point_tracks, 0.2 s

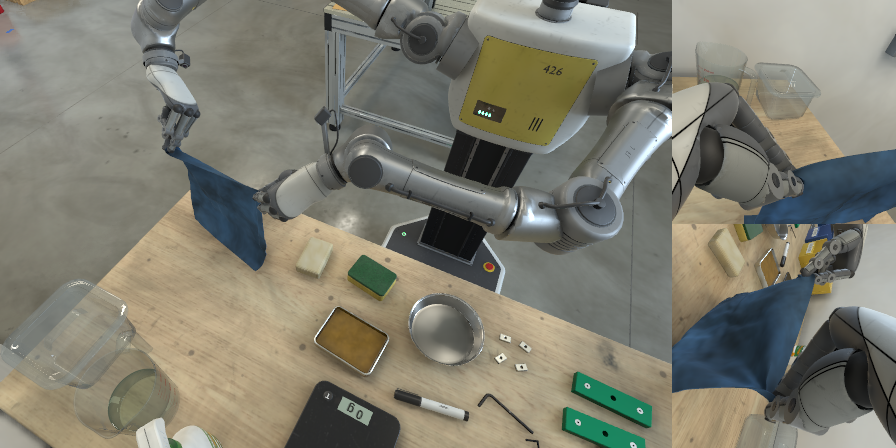R -345 -164 776, -39 87 30, 80 48 -35, 0, tips 17 43 135, 18 54 135, 7 48 68, -11 47 60. L -144 -55 718, -63 2 78, 56 -68 47, 0, tips 17 -44 135, 18 -57 136, 7 -49 67, -11 -47 60. Camera 759, 1 -60 -80
0: (184.9, 87.6, 0.740)
1: (166.1, 142.2, 0.779)
2: (172.3, 146.1, 0.772)
3: (0.017, 0.043, 0.135)
4: (0.018, 0.054, 0.135)
5: (0.007, 0.048, 0.068)
6: (-0.011, 0.047, 0.060)
10: (294.1, 188.9, 0.625)
11: (263.6, 191.2, 0.723)
12: (256.7, 197.8, 0.714)
13: (0.017, -0.044, 0.135)
14: (0.018, -0.057, 0.136)
15: (0.007, -0.049, 0.067)
16: (-0.011, -0.047, 0.060)

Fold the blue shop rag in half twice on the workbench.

0: (186.8, 84.5, 0.741)
1: (168.1, 139.1, 0.781)
2: (174.5, 143.0, 0.774)
3: (0.022, 0.081, 0.117)
4: (0.025, 0.020, 0.116)
6: (-0.011, 0.046, 0.061)
10: (294.6, 187.9, 0.628)
11: (264.5, 190.2, 0.726)
12: (257.7, 196.8, 0.717)
13: (0.022, -0.081, 0.116)
14: (0.025, -0.021, 0.117)
15: (0.007, -0.048, 0.068)
